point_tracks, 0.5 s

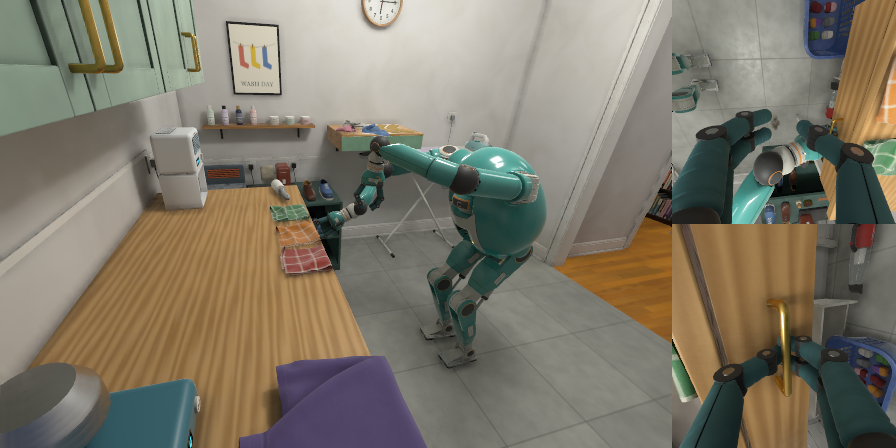R -99 39 1356, -87 49 -1, 41 76 51, 0, tips 0 -3 143, 12 1 145, -12 1 145. L 120 -72 1176, -15 86 50, -97 -4 -23, 27, tips 0 23 145, 12 -21 147, -12 -21 147. Base. Camera 1433, 3 -90 -44
0: (336.3, 218.8, 1.357)
1: (311.9, 230.1, 1.350)
2: (313.9, 233.4, 1.361)
3: (0.000, -0.003, 0.143)
4: (0.012, 0.001, 0.145)
5: (-0.012, 0.001, 0.145)
10: (372.3, 175.5, 1.116)
11: (360.2, 204.1, 1.171)
12: (371.7, 204.7, 1.181)
13: (0.000, 0.023, 0.145)
14: (0.012, -0.021, 0.147)
15: (-0.012, -0.021, 0.147)
base: (0.000, 0.000, 0.000)

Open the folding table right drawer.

0: (344.0, 217.7, 1.364)
1: (319.7, 229.0, 1.358)
2: (321.7, 232.3, 1.368)
3: (0.000, 0.017, 0.130)
4: (0.012, -0.016, 0.134)
5: (-0.012, -0.016, 0.134)
10: (372.6, 175.4, 1.117)
11: (360.4, 204.0, 1.171)
12: (371.9, 204.6, 1.181)
13: (0.000, 0.022, 0.146)
14: (0.012, -0.022, 0.146)
15: (-0.012, -0.021, 0.146)
